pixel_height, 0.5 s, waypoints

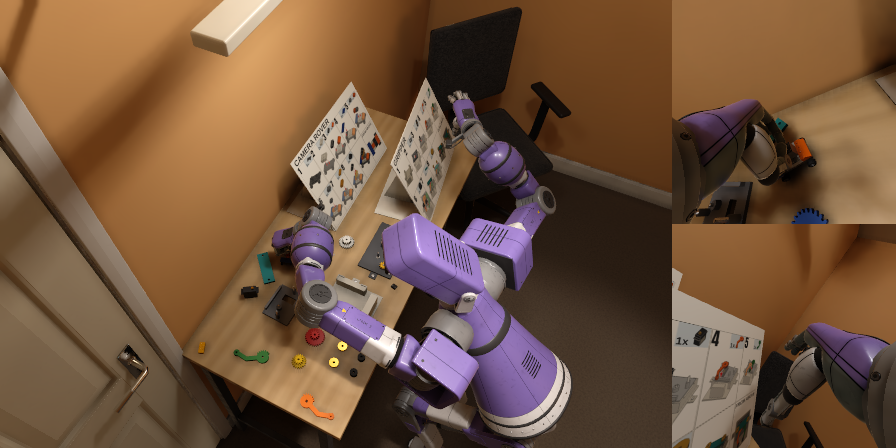R 365 1256 1330, -7 77 64, -8 -64 76, 96, tips 15 -12 123, 21 106 124, 4 106 125, -13 107 122. L -182 1459 929, -1 100 -3, 99 0 -12, 0, tips 18 -41 101, 19 -54 104, 6 -44 68, -10 -41 60. Base. Camera 1495, -1 82 58, 100 2 0

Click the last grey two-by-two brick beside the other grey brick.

R452114239t500500500i500500500m500500500r500500500 L288253024497500500500t501496500i501507498m500499496r500499497 B500500500
